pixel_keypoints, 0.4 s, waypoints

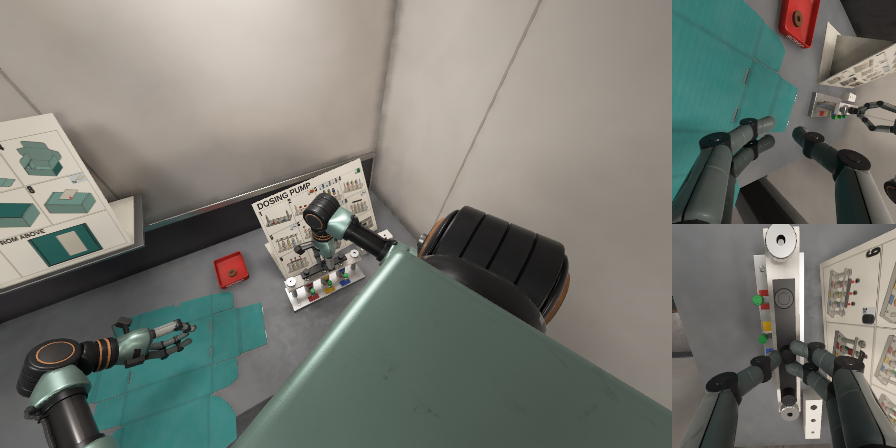R -35 122 778, 0 64 77, -46 -68 57, 5, tips 0 -11 145, 12 15 147, -12 9 145. L -384 282 643, 53 12 84, 57 -79 -25, 18, tips 0 18 146, 12 -17 146, -12 -17 147. Base. Head -50 50. Camera 816, 0 -64 -77

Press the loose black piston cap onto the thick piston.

R487522496489560500486553493t500512495i500489496m500492497 L294683500355654498348672501i500500500m500500500 B500500500
